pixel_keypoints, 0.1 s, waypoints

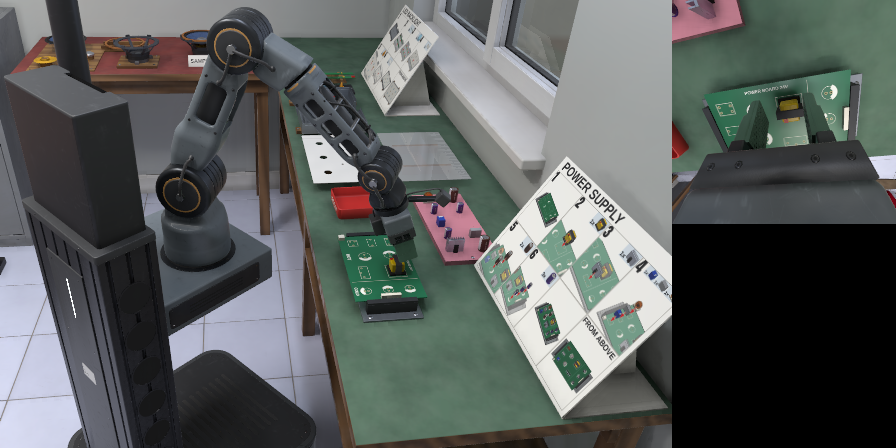R 138 46 1252, 29 78 55, 15 53 -83, 45. Base. Camera 790, 5 -84 -53

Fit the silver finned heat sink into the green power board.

R576448529584505527592530528 B500500500
